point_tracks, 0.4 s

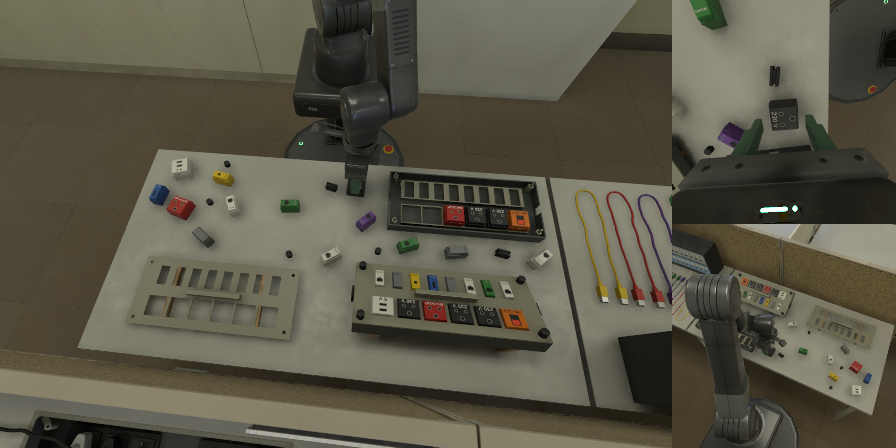R 51 -112 770, 2 42 91, 15 -90 41, 61. Base. Camera 1430, -2 -42 -91
0: (358.5, 144.3, 0.661)
1: (354.0, 190.7, 0.753)
2: (358.3, 162.6, 0.786)
base: (0.000, 0.000, 0.000)

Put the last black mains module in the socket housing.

0: (358.0, 153.0, 0.688)
1: (353.7, 196.7, 0.780)
2: (357.8, 169.3, 0.813)
